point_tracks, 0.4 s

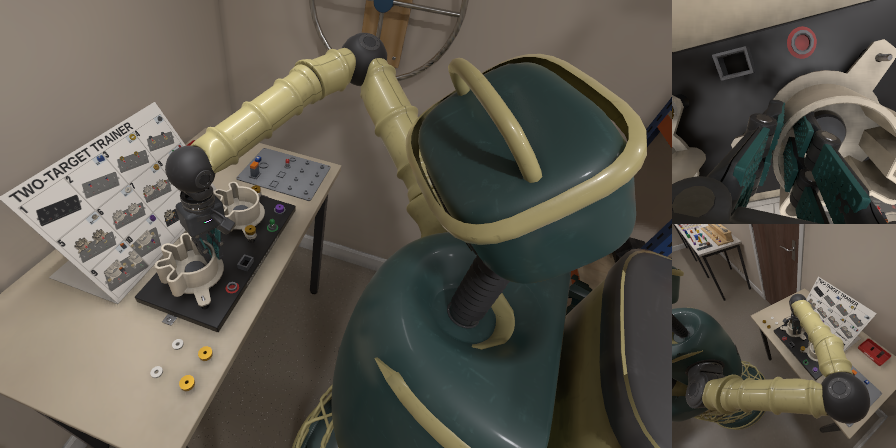R -293 61 823, -10 70 70, -74 42 -52, 12. Base. Camera 737, 9 -70 -70
0: (200.2, 211.6, 0.738)
1: (215.5, 246.0, 0.831)
2: (202.6, 252.3, 0.814)
base: (0.000, 0.000, 0.000)

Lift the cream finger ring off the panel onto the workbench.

0: (199.8, 210.3, 0.736)
1: (212.7, 246.0, 0.826)
2: (204.6, 250.0, 0.815)
